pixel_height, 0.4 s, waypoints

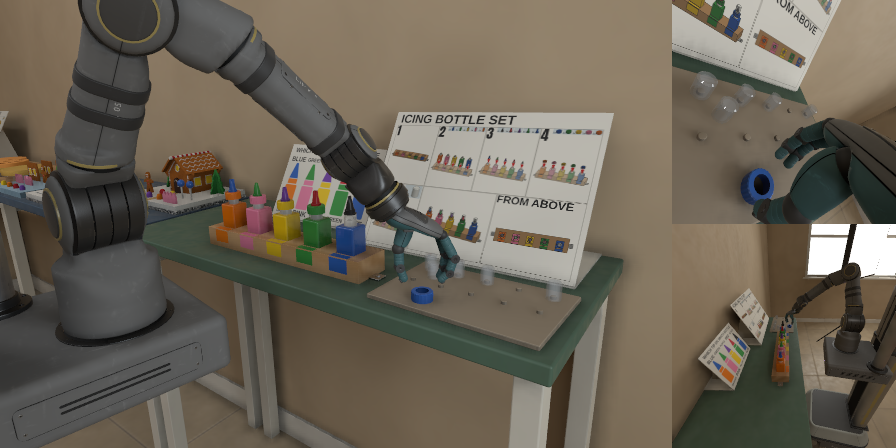R 119 280 681, 0 100 0, 100 0 0, 43, tips 12 11 104, 20 68 105, 5 67 105. Base. Camera 329, -1 28 96, 100 4 0

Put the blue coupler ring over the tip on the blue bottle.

R422277043500500500501t500501500i500500500m500500500 B500500500
